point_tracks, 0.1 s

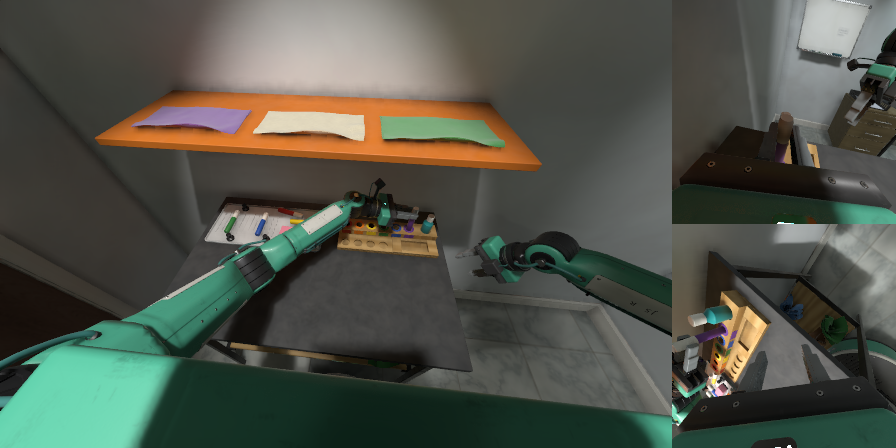R 385 118 658, -31 28 91, 55 83 -7, 50. L 259 -36 756, 99 13 12, -2 75 -66, 19. Base. Head 6 49. Camera 668, 0 -66 -75
0: (507.3, 257.2, 0.549)
1: (459.0, 253.0, 0.660)
2: (473.1, 273.3, 0.655)
10: (377.6, 207.4, 0.743)
11: (413.0, 216.4, 0.744)
12: (410.7, 208.2, 0.769)
base: (0.000, 0.000, 0.000)
head: (0.100, 0.849)

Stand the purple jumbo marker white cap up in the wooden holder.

10: (377.1, 208.5, 0.747)
11: (412.1, 216.8, 0.750)
12: (410.2, 210.0, 0.771)
